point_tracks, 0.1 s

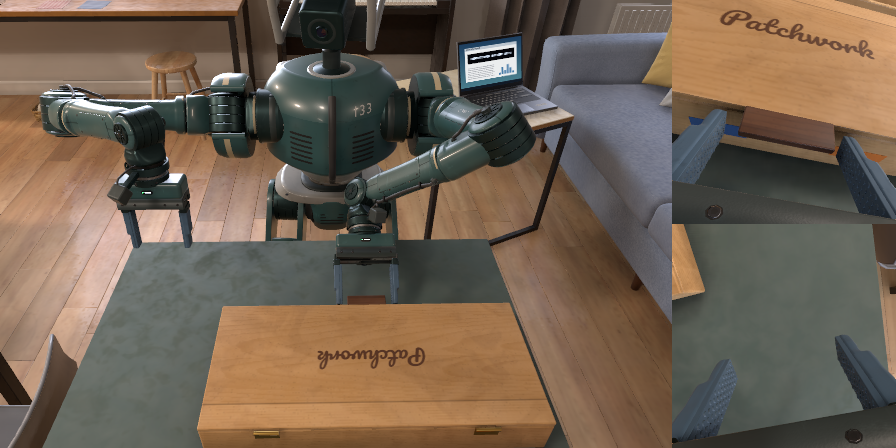R -311 28 905, 0 86 50, -100 1 -1, 80. L 57 137 930, 1 93 -37, -100 1 -1, 90. Base. Camera 746, 0 -79 -62
0: (149.0, 177.9, 0.845)
1: (189.4, 238.7, 0.906)
2: (133.1, 239.0, 0.904)
10: (363.8, 236.4, 0.974)
11: (336.1, 297.9, 0.929)
12: (395.8, 297.2, 0.930)
base: (0.000, 0.000, 0.000)

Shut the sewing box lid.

0: (149.0, 177.9, 0.845)
1: (189.4, 238.7, 0.906)
2: (133.2, 239.0, 0.904)
10: (363.9, 231.9, 0.969)
11: (335.1, 294.0, 0.927)
12: (397.0, 293.3, 0.928)
